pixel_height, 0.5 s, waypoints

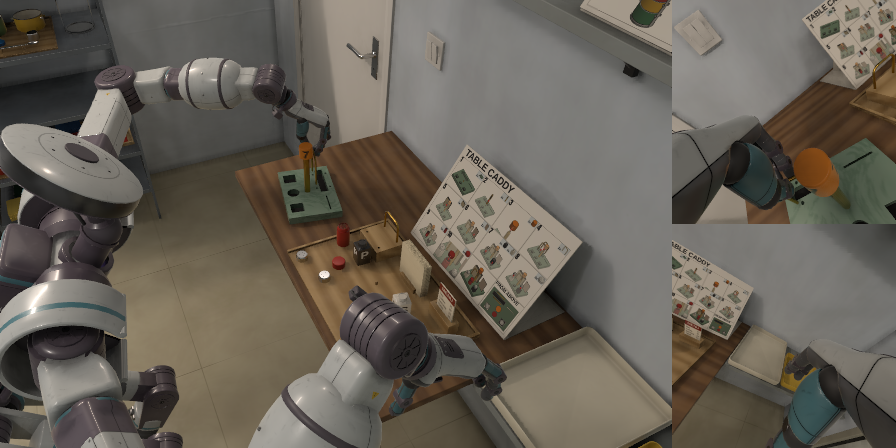R 162 785 475, 0 100 0, 96 0 28, 119, tips 21 -13 152, 30 130 154, 6 130 155. L -69 984 1432, -1 100 1, -97 -1 -26, 2, tips 22 -45 154, 34 -66 155, 9 -68 155. Camera 1122, 0 67 74, 100 0 0

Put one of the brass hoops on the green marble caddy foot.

R440393337t500500500m500500500 L313151132500500500498t501491497i499506497m500504498
